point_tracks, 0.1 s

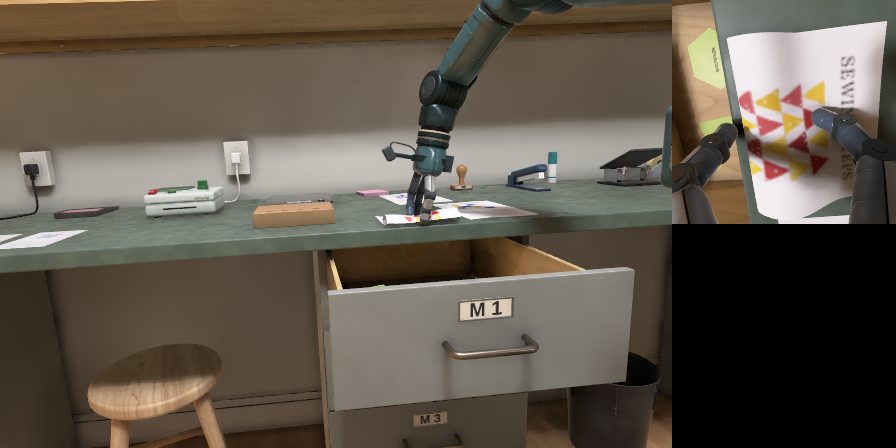R 157 -20 798, -17 97 15, -5 -16 99, 66, tips 0 -43 122, 10 27 123, -10 48 122. Camera 336, -5 -98 -18
0: (430.1, 149.5, 0.779)
1: (423.3, 215.9, 0.755)
2: (412.3, 209.6, 0.840)
3: (0.000, -0.043, 0.122)
4: (0.010, 0.027, 0.123)
5: (-0.010, 0.048, 0.122)

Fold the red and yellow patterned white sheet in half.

0: (427.9, 149.1, 0.778)
1: (423.1, 215.9, 0.755)
2: (412.0, 209.5, 0.839)
3: (0.000, -0.042, 0.121)
4: (0.010, 0.026, 0.123)
5: (-0.010, 0.048, 0.123)
